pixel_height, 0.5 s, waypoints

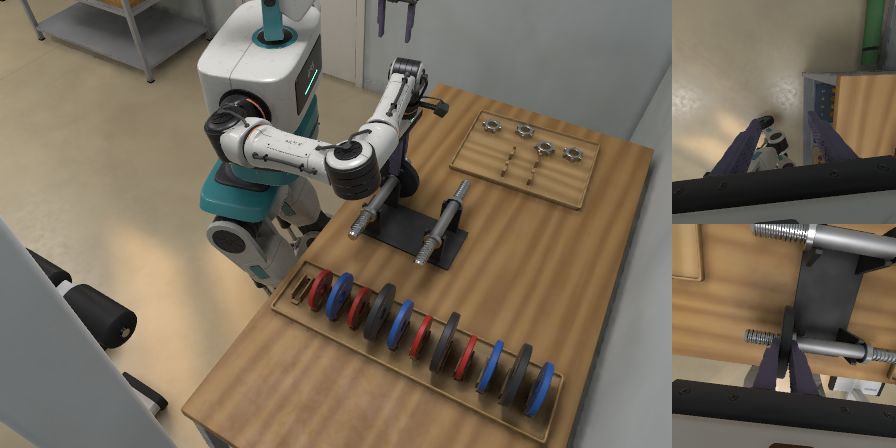R 136 868 926, 0 100 0, -51 0 -86, 15. L 168 830 1474, 0 100 0, 91 0 -41, 75. Base. Camera 988, -1 76 65, 100 1 0

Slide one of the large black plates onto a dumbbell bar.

R396165120500500500515 L393034158 B500500500
